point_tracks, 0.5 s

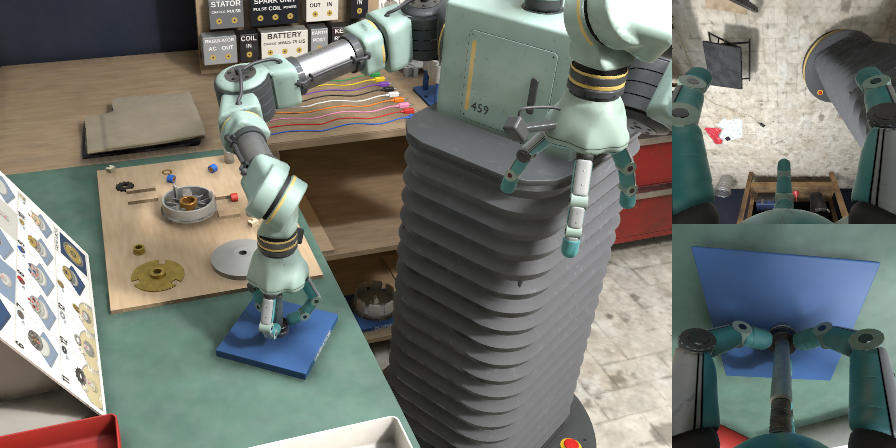R -90 160 1205, -2 84 54, 70 40 -59, 23, tips 0 -21 133, 16 9 133, -16 9 133. L 278 -19 904, -2 84 54, -73 -38 56, 142, tips 0 82 147, 71 -41 147, -71 -41 147. Base. Camera 1601, 2 -84 -54
0: (277.0, 262.6, 1.139)
1: (269.7, 317.2, 1.217)
2: (287.5, 330.2, 1.192)
3: (0.000, -0.021, 0.133)
4: (0.016, 0.009, 0.133)
5: (-0.016, 0.009, 0.133)
10: (587.7, 114.7, 0.838)
11: (509.1, 182.8, 0.949)
12: (632.1, 233.3, 0.858)
13: (0.000, 0.082, 0.147)
14: (0.071, -0.041, 0.147)
15: (-0.071, -0.041, 0.147)
base: (0.000, 0.000, 0.000)

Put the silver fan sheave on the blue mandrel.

0: (277.0, 262.7, 1.139)
1: (266.9, 315.4, 1.221)
2: (290.4, 332.4, 1.188)
3: (0.000, -0.027, 0.132)
4: (0.023, 0.013, 0.133)
5: (-0.023, 0.013, 0.133)
10: (587.6, 114.7, 0.838)
11: (509.0, 182.9, 0.949)
12: (632.0, 233.3, 0.858)
